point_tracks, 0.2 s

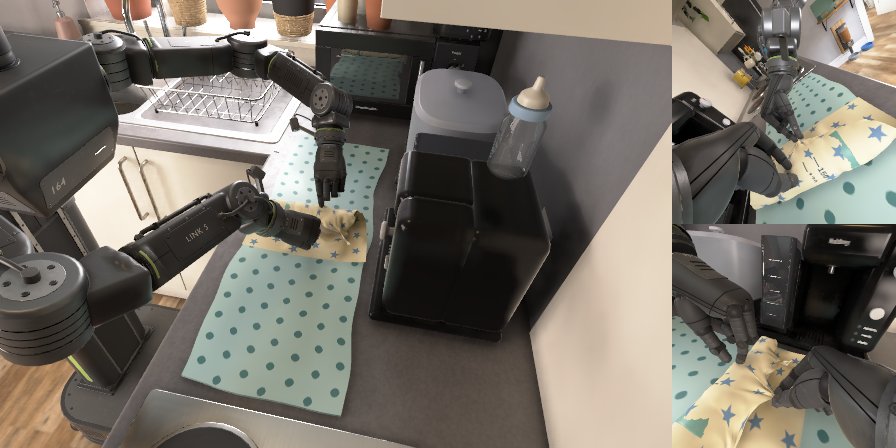R -56 16 813, 7 24 97, 98 16 -11, 0, tips 11 34 106, 14 44 106, 5 37 53, -8 36 47, -18 35 43. L -30 -51 850, -5 81 58, -1 -58 81, 1, tips 13 -29 105, 13 -49 105, 5 -37 62, -8 -34 56, -18 -33 50. Camera 615, 3 -72 -69
0: (298.1, 215.6, 0.697)
1: (302.6, 229.8, 0.814)
2: (312.2, 231.4, 0.812)
3: (0.011, 0.034, 0.106)
4: (0.014, 0.044, 0.106)
5: (0.005, 0.037, 0.053)
6: (-0.008, 0.036, 0.047)
7: (-0.018, 0.035, 0.043)
10: (322.7, 147.0, 0.780)
11: (320.9, 196.5, 0.858)
12: (320.8, 201.8, 0.841)
13: (0.013, -0.029, 0.105)
14: (0.013, -0.049, 0.105)
15: (0.005, -0.037, 0.062)
16: (-0.008, -0.034, 0.056)
17: (-0.018, -0.033, 0.050)

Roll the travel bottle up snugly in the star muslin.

0: (299.0, 217.1, 0.701)
1: (303.3, 231.0, 0.819)
2: (312.9, 232.6, 0.816)
3: (0.014, 0.058, 0.097)
4: (0.019, 0.022, 0.095)
6: (-0.009, 0.036, 0.047)
7: (-0.018, 0.034, 0.044)
10: (322.9, 147.9, 0.781)
11: (321.0, 197.1, 0.860)
12: (320.9, 202.4, 0.843)
14: (0.012, -0.050, 0.105)
15: (0.005, -0.037, 0.063)
17: (-0.018, -0.034, 0.050)
